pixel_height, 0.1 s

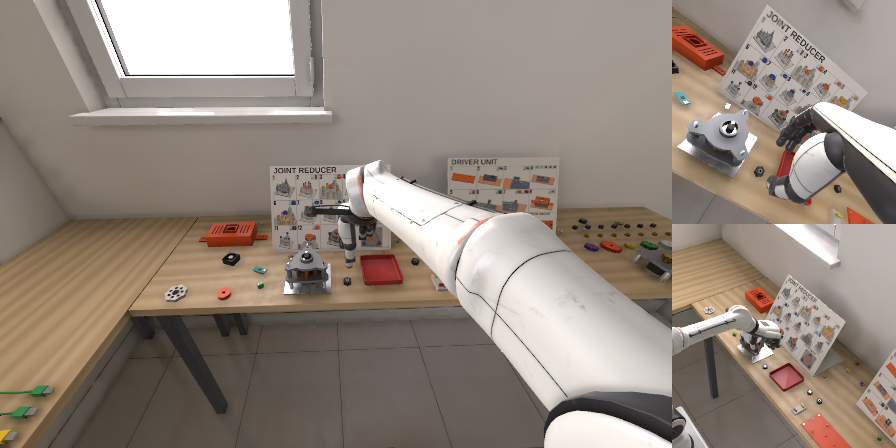R 34 455 545, -1 100 1, -4 -1 100, 57, tips 21 25 177, 34 102 178, 9 104 178, -14 57 93, -30 55 84. Base. Camera 586, 0 56 83, 100 0 0

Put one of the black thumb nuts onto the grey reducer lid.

R347261088500500499484t500510500i500493500m500493500r500500500l501500499 B500500500
